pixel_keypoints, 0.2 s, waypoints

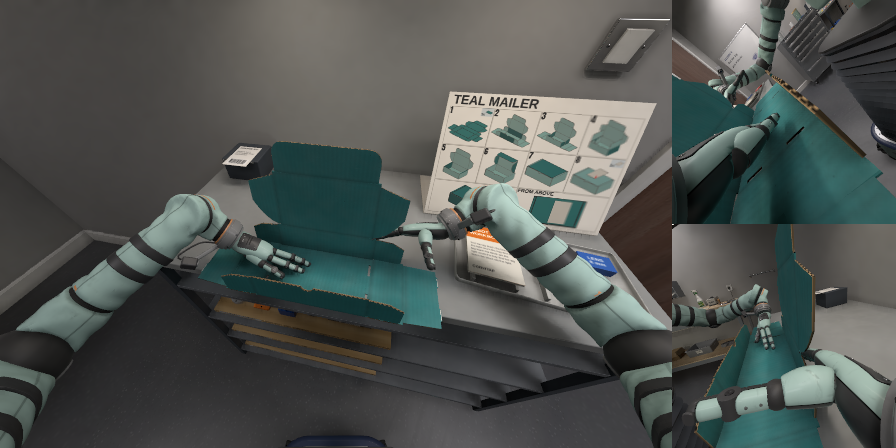R 124 81 447, -47 88 -7, -76 -37 53, 81, tips 68 -22 80, 18 121 81, 3 129 86. L -149 111 523, 17 70 69, -98 4 20, 24, tips 46 -88 62, 23 -120 82, 4 -129 85. Base. Head 0 31. Camera 1267, 0 -70 -71

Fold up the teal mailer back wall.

R586481501584577502538543500t500500500i504500500m500500500 L418524514430573509442573517t500500500i499501499m503521517 B500500500 E499500
